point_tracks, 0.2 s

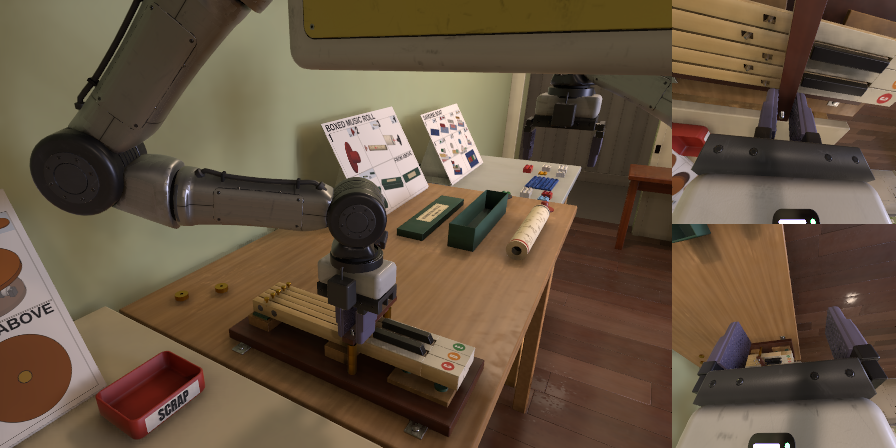R 400 -124 788, 1 93 37, 84 19 -51, 94. L 29 144 619, 2 93 38, 84 19 -51, 18. Camera 455, -1 -93 -37
0: (570.8, 83.6, 0.743)
1: (524.6, 150.3, 0.817)
2: (594.6, 157.4, 0.759)
10: (355.6, 248.4, 0.573)
11: (367.3, 329.9, 0.609)
12: (344.3, 321.6, 0.628)

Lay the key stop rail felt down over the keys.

0: (570.7, 83.6, 0.743)
1: (524.6, 150.3, 0.817)
2: (594.6, 157.4, 0.759)
10: (355.5, 252.2, 0.575)
11: (365.5, 332.5, 0.612)
12: (345.9, 325.3, 0.629)
